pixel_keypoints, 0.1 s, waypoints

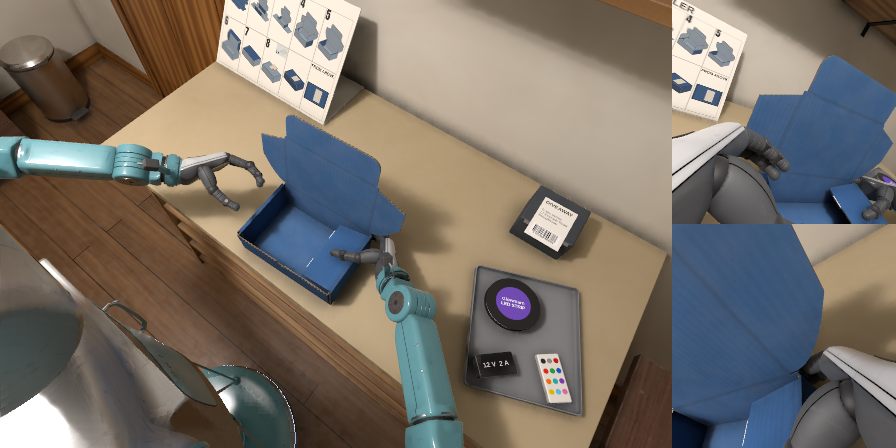R 30 38 871, -82 -26 51, 57 -43 70, 85, tips 14 -4 124, 21 96 125, 4 96 125. L -187 -66 832, 76 65 8, -56 70 -44, 63, tips 15 -8 125, 21 -86 126, 4 -86 125. Base. Camera 833, 1 -49 -87

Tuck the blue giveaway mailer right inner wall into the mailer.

R563549503501542504525511499t497503500i500500500m500500500 L371384468395473485429433472t500500500i500500500m500500500 B500500500
